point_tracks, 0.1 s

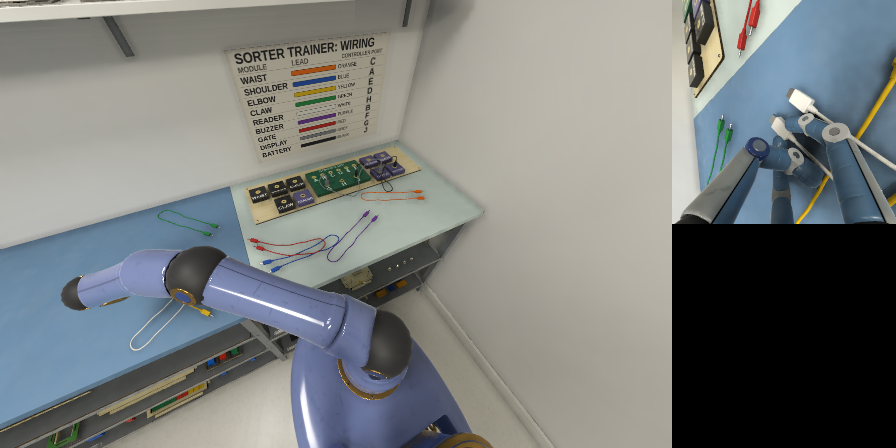R -431 144 709, 39 0 92, -39 91 17, 22, tips 0 28 101, 13 2 144, -14 3 145. Base. Camera 654, 0 -64 -77
0: (156.2, 277.0, 0.598)
1: (200.7, 262.7, 0.706)
2: (196.9, 274.1, 0.713)
3: (0.000, 0.028, 0.101)
4: (0.013, 0.002, 0.144)
5: (-0.014, 0.003, 0.145)
base: (0.000, 0.000, 0.000)

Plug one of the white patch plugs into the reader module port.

0: (154.5, 276.3, 0.593)
1: (198.9, 264.0, 0.701)
2: (196.5, 271.4, 0.706)
4: (0.000, 0.001, 0.139)
5: (0.000, 0.002, 0.139)
